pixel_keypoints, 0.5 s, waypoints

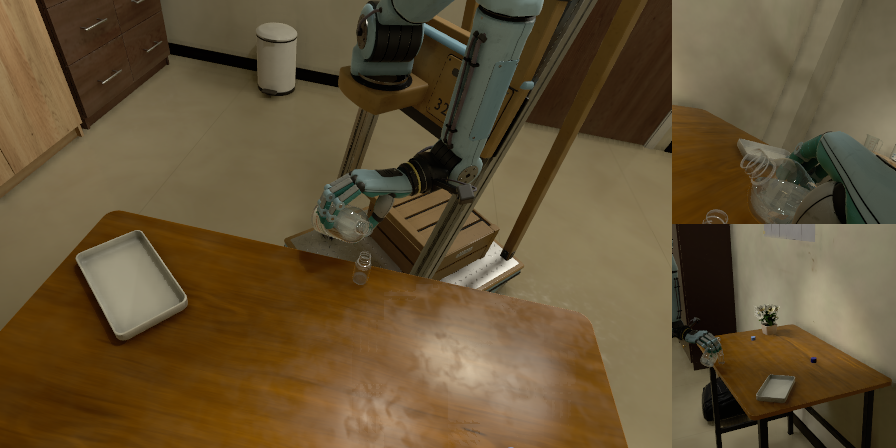R 11 6 693, -61 77 20, -72 -42 -55, 48, tips 15 14 124, 21 76 125, 4 78 125, -13 81 122, -28 77 109. Camera 576, 10 -70 -71

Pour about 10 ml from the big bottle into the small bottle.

R550429504515517505494498514t500529493i500484497m500490498r500497500l501498500
